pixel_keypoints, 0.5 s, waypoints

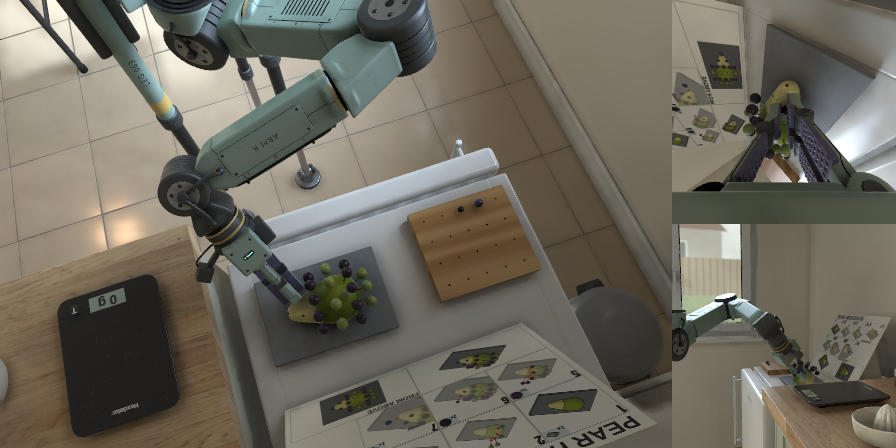R -76 112 798, 54 67 50, -37 -35 86, 7. Base. Camera 1699, -6 -32 -94

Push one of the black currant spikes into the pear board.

R411534508458609510455599504 B500500500
